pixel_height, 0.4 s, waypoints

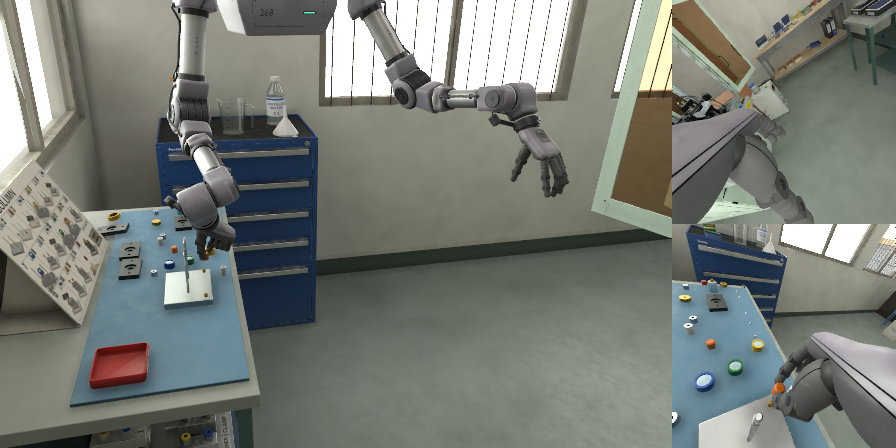R -310 627 1192, -30 95 11, 50 5 87, 2, tips 14 34 124, 21 58 125, 5 45 63, -12 43 56, -28 40 51. L 502 437 1246, 0 100 0, -49 0 87, 96, tips 15 12 123, 26 -105 124, 5 -106 125, -16 -106 122, -40 -102 103. Base. Camera 703, 1 41 91, 100 -3 0

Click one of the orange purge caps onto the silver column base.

R204260056499498495498t503509497i499491497m500500501r500499501l500500500 L531183266 B500500500
